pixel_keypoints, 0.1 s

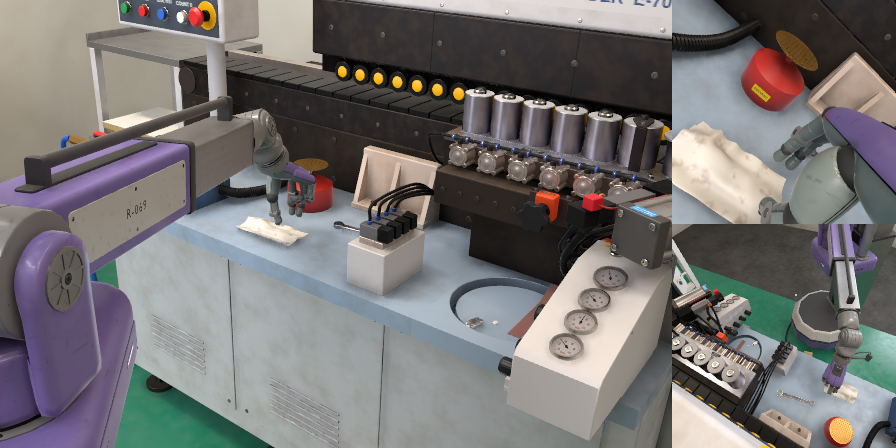R -97 -21 1459, -2 92 40, 60 -31 74, 37, tips 15 21 122, 23 72 123, 6 74 123, -9 31 78, -18 33 70. Camera 669, 2 -91 -41

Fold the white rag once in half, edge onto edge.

R453399519444489518459479515t500504500i500495500m500495500r500500500l500500500
